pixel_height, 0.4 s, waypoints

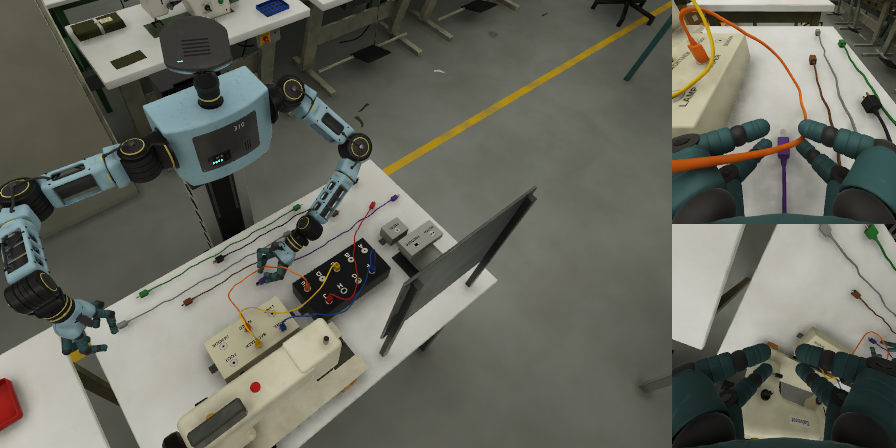R -502 1009 331, 25 97 -8, 30 0 95, 20, tips 19 -19 109, 19 18 108, -19 21 131, -19 -21 131. L -173 1254 630, -69 50 -53, -61 0 80, 24, tips 19 20 109, 19 -20 109, -19 -21 131, -19 22 131. Base. Camera 1306, 5 83 56, 100 -6 0

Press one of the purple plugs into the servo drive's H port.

R101335297500499500501t500500500i500500501m500500500r500500500 L261274050500498501501t500500500i500500500r500500500 B500500500
